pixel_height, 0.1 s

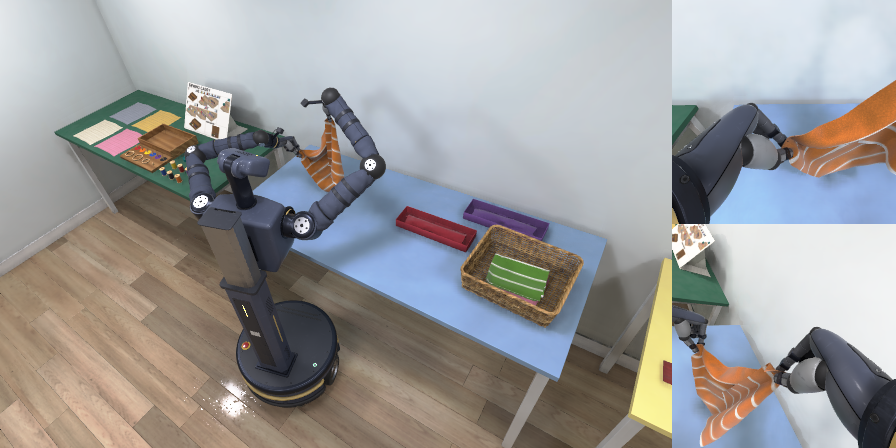R -118 871 1586, -2 97 25, -6 -25 97, 0, tips 14 38 126, 17 51 126, 6 45 63, -11 43 56, -22 42 51. L -289 1104 1685, 56 82 -14, -31 5 -95, 0, tips 13 -40 125, 17 -51 125, 7 -45 63, -10 -43 56, -22 -42 51. Base. Camera 1336, -7 69 72, 99 10 0

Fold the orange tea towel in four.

R328117465t502515495i502488495m500500500r500500500l501499500 L299153232t503486496i502512496m500500500r500500500l500500500 B500500500
